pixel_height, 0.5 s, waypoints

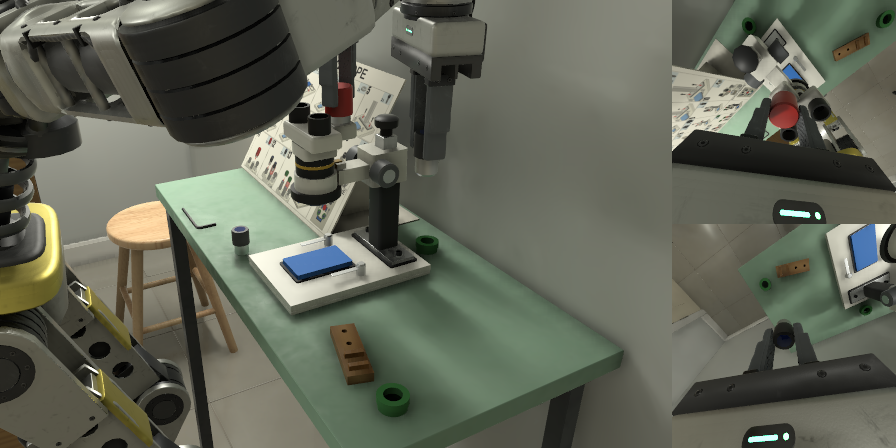R 89 198 581, 0 100 0, -23 0 97, 26. L 1 210 818, 1 100 0, -48 1 -88, 37. Base. Camera 484, 0 44 90, 100 1 0

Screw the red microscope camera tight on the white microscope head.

R426140287500500500474 L337092275500514500490 B500500500
